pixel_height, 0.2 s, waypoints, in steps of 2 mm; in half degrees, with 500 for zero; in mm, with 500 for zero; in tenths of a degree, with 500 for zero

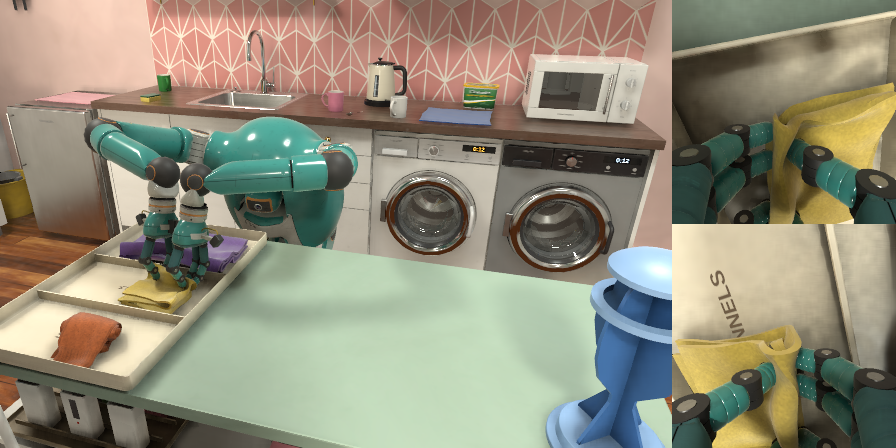R -404 576 997, -8 97 -24, 48 25 84, 6, tips 0 -11 143, 12 11 145, -12 12 146. L -334 574 959, -17 97 -19, -47 -25 -85, 5, tips 0 9 142, 12 -14 146, -12 -13 146. Base. Camera 1408, 0 41 91, 100 -1 0

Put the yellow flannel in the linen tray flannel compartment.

R158273416501500498494t500518491i500486494m500484493 L184281417500500500495t500484493i500517493m500516493
